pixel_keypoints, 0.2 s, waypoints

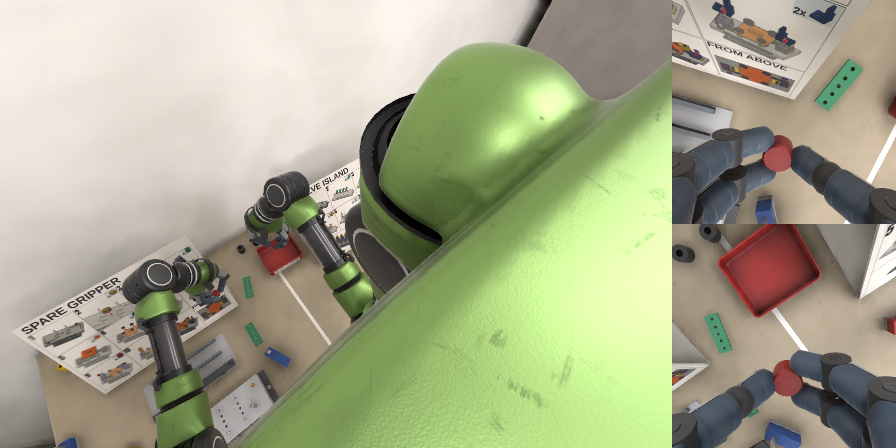R -175 51 813, -1 52 86, 99 -10 7, 8, tips 0 -13 145, 12 13 146, -12 11 146. L -331 188 815, 0 52 86, 65 -65 39, 8, tips 0 12 145, 12 -15 146, -12 -12 146. Base. Head -55 59. Camera 974, 0 -51 -86

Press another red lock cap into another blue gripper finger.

R428492500433527500440525499t500512495i500489495m500490495 L364576499384596497378603501t500489496i500509497m500509496 B467472430
